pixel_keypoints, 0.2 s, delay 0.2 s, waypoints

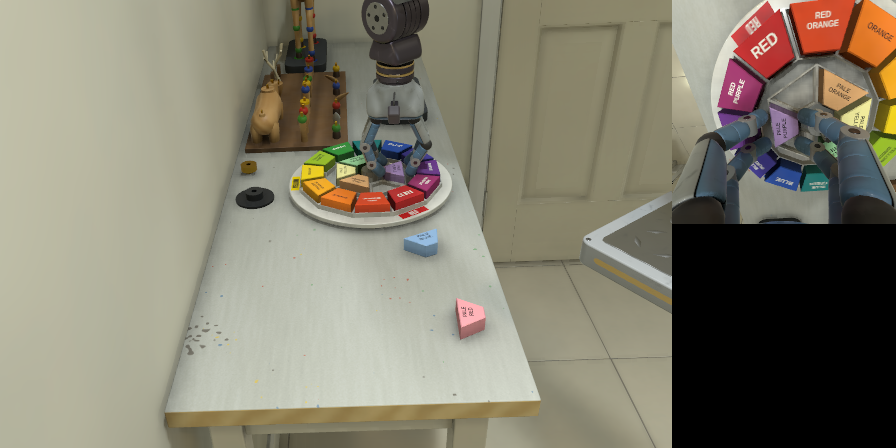R 100 -103 1099, 5 84 54, -100 0 9, 32, tips 18 -25 147, 18 23 146, -18 20 146, -18 -23 146. Base. Camera 550, -5 -84 -54

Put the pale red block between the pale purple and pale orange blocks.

R558281485572384485543384485t500499500i500500499m500500500r500500500 B500500500
